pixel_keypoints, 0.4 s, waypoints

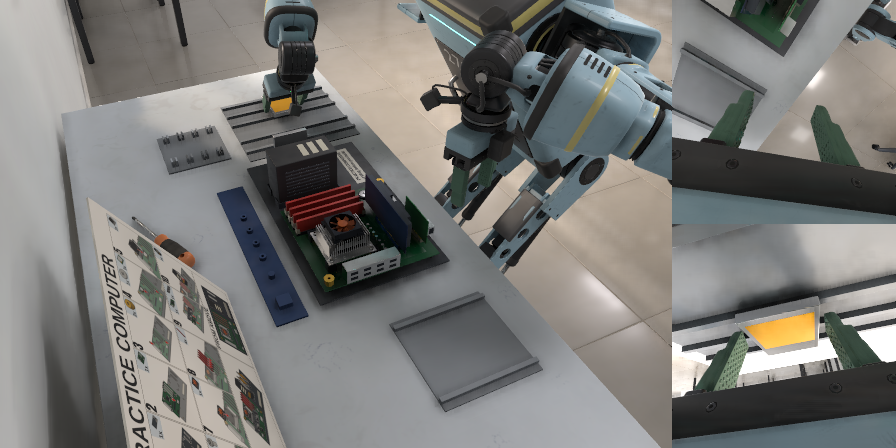R -129 -298 1398, -22 26 94, -92 28 -29, 79. L 213 -57 887, 2 75 67, 72 -47 51, 60. Base. Camera 732, -2 -75 -66

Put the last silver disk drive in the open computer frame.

R454282502466313502428326502 L645346500648429500618462500 B499499500
